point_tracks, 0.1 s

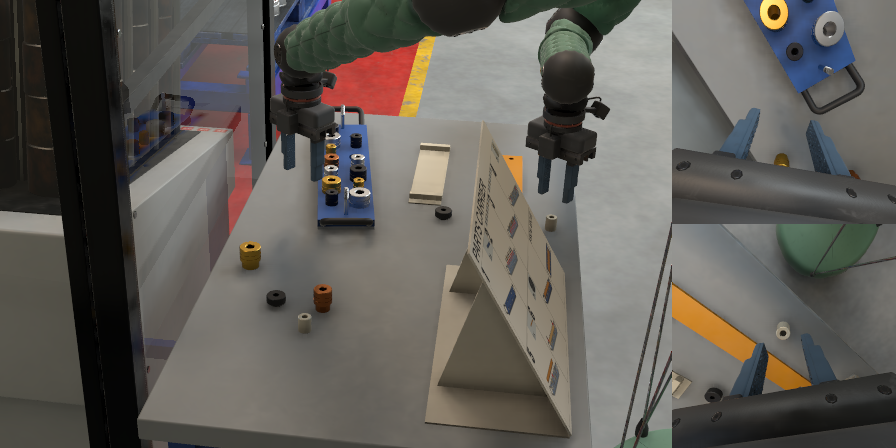R 380 -58 1937, 0 88 47, 72 33 -61, 40. L -56 -96 1912, 0 88 47, 72 33 -61, 55. Base. Camera 939, 1 -88 -47
0: (561.6, 125.7, 1.881)
1: (540.5, 184.4, 1.956)
2: (569.4, 195.2, 1.919)
10: (301.1, 101.0, 1.855)
11: (317.5, 173.2, 1.889)
12: (286.6, 160.0, 1.935)
base: (0.000, 0.000, 0.000)

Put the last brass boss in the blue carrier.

0: (561.8, 125.8, 1.880)
1: (540.7, 184.5, 1.955)
2: (569.6, 195.3, 1.919)
10: (280.4, 112.3, 1.810)
11: (297.5, 186.2, 1.844)
12: (266.3, 172.4, 1.890)
